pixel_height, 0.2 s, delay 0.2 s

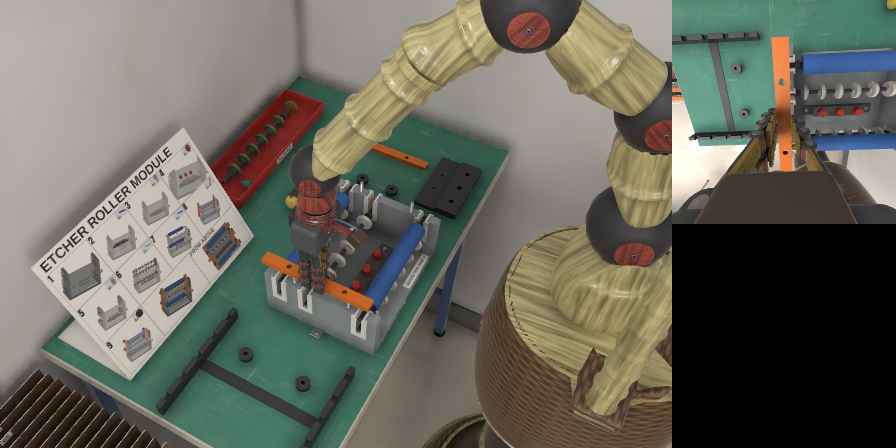R -30 1062 775, 0 100 0, 49 1 87, 21. Base. Camera 1232, 0 76 65, 100 0 0

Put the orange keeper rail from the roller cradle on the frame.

R321276156501500500490 B500500500
